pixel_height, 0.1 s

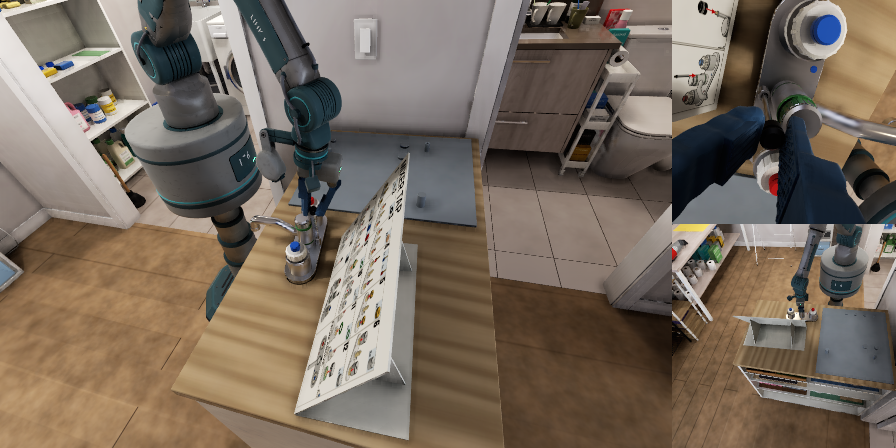R -99 483 547, -16 99 4, -97 -17 20, 16. Base. Camera 615, -6 70 71, 100 8 0

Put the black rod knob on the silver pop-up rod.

R309208130500500500494 B500500500
